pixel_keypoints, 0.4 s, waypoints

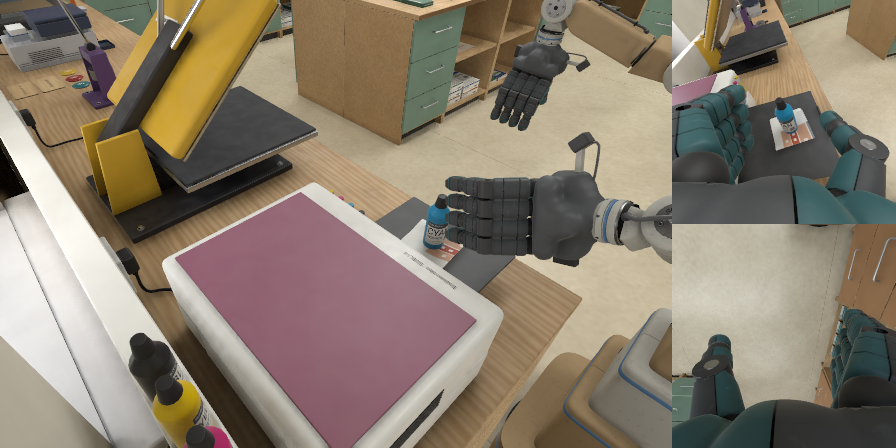R 552 -340 1154, 1 74 67, -74 45 -50, 156, tips 0 -96 181, 43 93 184, 14 93 184, -14 93 184, -43 93 184. L 252 -35 676, -59 -17 79, 81 -20 56, 105, tips 0 67 180, 43 -64 183, 14 -64 183, -14 -64 183, -43 -64 183. Camera 635, 0 -74 -67

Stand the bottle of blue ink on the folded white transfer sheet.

done
